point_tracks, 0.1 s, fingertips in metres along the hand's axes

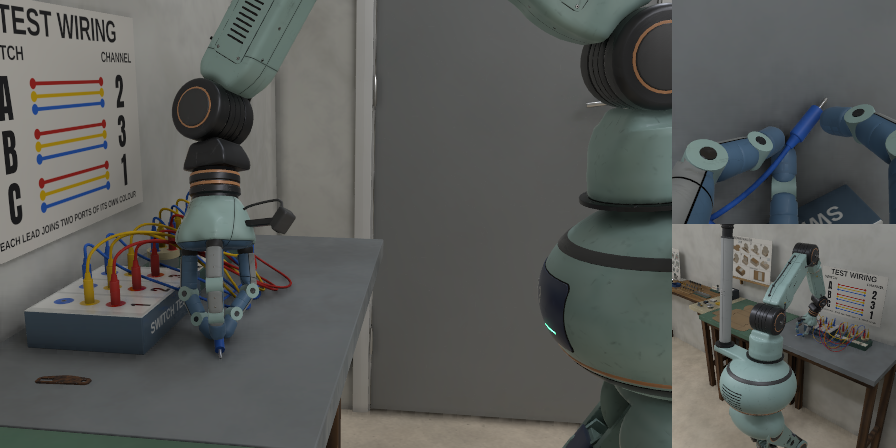R -136 117 796, 5 99 -13, -81 -4 -59, 20, tips 0 -8 147, 33 17 146, -7 4 147. Base. Camera 308, 0 -98 -22
0: (215.0, 221.8, 0.812)
1: (232.8, 324.0, 0.808)
2: (201.6, 325.6, 0.785)
3 thumb: (0.000, -0.008, 0.147)
4 index: (0.033, 0.017, 0.146)
5 middle: (-0.007, 0.004, 0.147)
base: (0.000, 0.000, 0.000)

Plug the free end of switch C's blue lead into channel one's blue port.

0: (216.2, 225.4, 0.836)
1: (231.8, 324.6, 0.808)
2: (201.5, 322.7, 0.786)
3 thumb: (0.000, -0.008, 0.146)
4 index: (0.032, 0.017, 0.146)
5 middle: (-0.006, 0.003, 0.146)
